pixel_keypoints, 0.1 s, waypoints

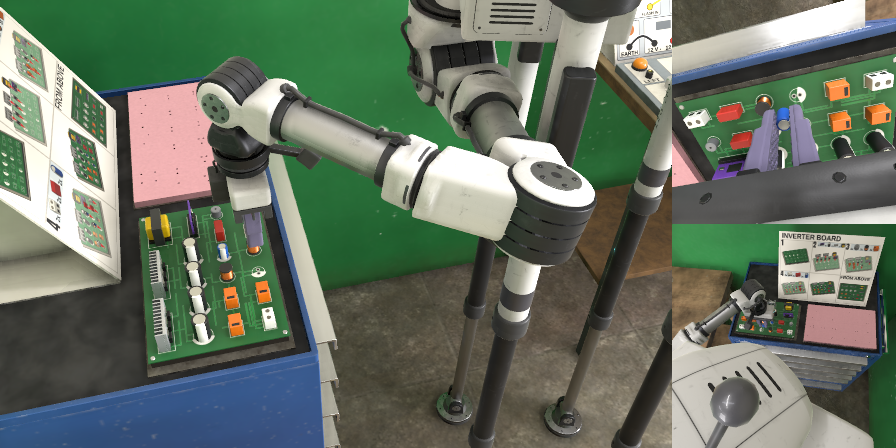R -111 11 986, 2 72 70, 23 68 -70, 13. Base. Camera 1732, -2 -72 -70

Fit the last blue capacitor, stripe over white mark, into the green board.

R410426498418521493421536502 B500500500
